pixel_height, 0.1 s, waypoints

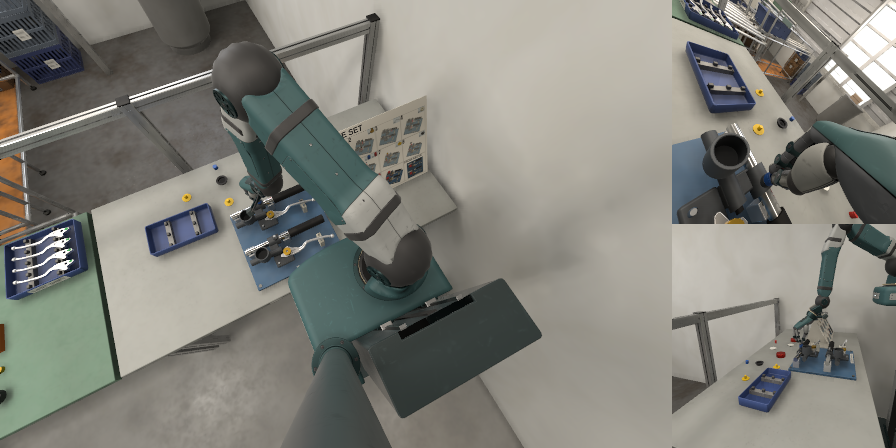R -276 820 428, 0 100 0, -76 0 65, 0, tips 15 42 124, 24 51 126, 6 51 124. Base. Head -25 68. Camera 934, 0 93 37, 100 0 0

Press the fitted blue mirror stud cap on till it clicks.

R255196122500500500500t501507498i499495498m500498499 B500500500 E501498
